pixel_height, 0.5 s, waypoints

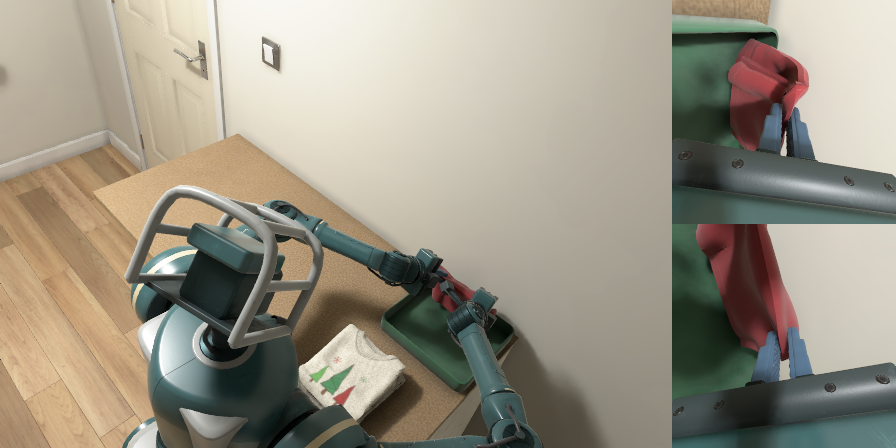R 452 962 779, 49 57 66, 41 -82 40, 11. L 359 959 870, 72 56 41, 41 -82 41, 8. Base. Camera 1097, 6 67 74, 100 -9 0

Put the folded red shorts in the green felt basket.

R473318112498500502495 L431286115497500502492 B500500500
